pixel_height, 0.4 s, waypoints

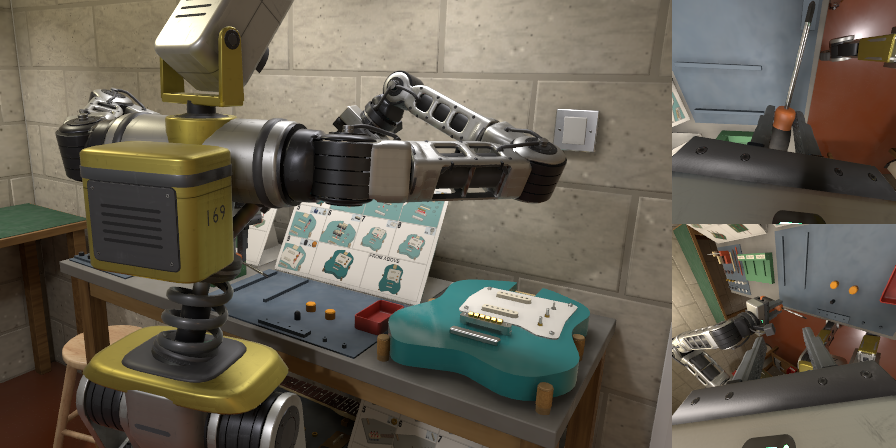R -5 189 1123, -62 75 24, 70 67 -27, 52. L -214 393 1183, -3 100 4, -71 0 -70, 26. Base. Camera 503, 0 26 97, 100 -1 0

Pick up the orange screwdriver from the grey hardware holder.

R331169314 L241247132514560509490 B500500500
